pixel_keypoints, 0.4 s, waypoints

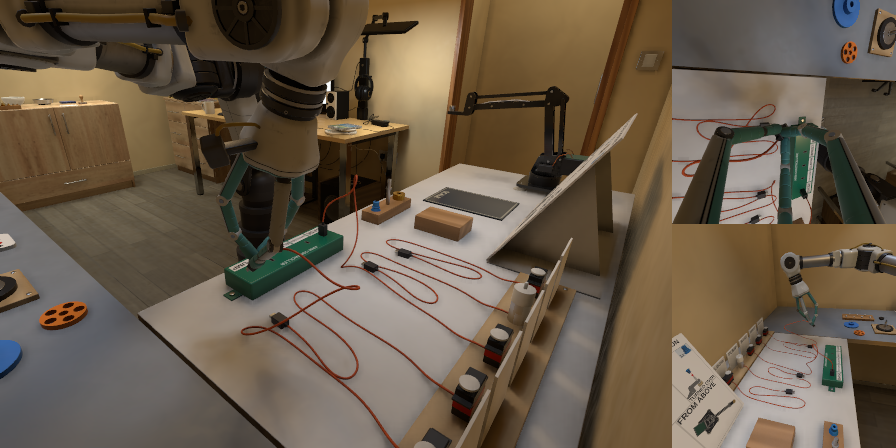R -105 40 470, -30 75 59, -32 -66 68, 4, tips 0 -10 198, 0 0 196, -12 9 199. Camera 358, 1 -91 -40

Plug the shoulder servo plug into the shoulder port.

R439368632445494609429470624t500524490i486493494m527473483
